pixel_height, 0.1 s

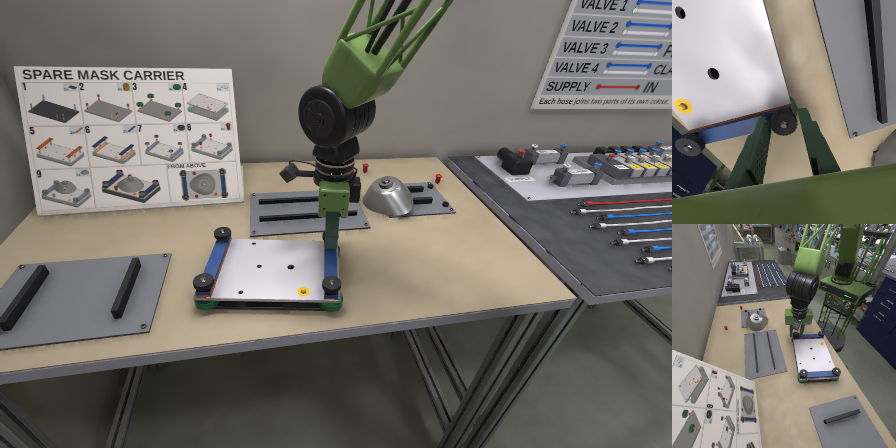R 14 402 510, 1 100 0, -1 0 100, 37. Base. Camera 446, 3 58 81, 100 -6 0

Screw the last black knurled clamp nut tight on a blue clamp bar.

R330238044500460500500 B500500500
